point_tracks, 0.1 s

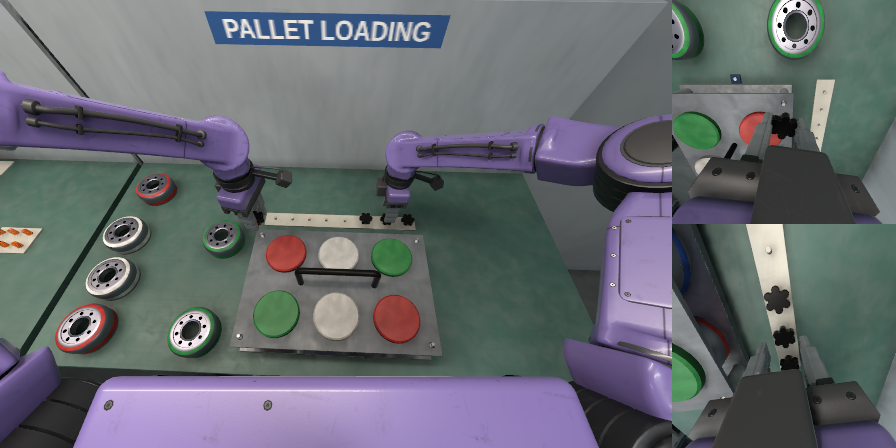R 146 -37 713, 0 54 84, 2 -84 54, 44. L -181 -15 585, 0 54 84, 23 -82 53, 34. Base. Head 0 57. Camera 647, 0 -54 -84
0: (396.8, 179.6, 0.613)
1: (389.3, 219.1, 0.696)
2: (387.2, 200.2, 0.731)
10: (237.8, 180.1, 0.484)
11: (259.1, 207.0, 0.599)
12: (249.8, 226.2, 0.571)
base: (0.000, 0.000, 0.000)
head: (0.001, 0.999)

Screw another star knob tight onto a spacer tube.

0: (397.1, 179.8, 0.614)
1: (389.5, 219.2, 0.697)
2: (387.4, 200.3, 0.732)
10: (237.9, 183.3, 0.490)
11: (257.5, 211.7, 0.602)
12: (250.7, 226.1, 0.580)
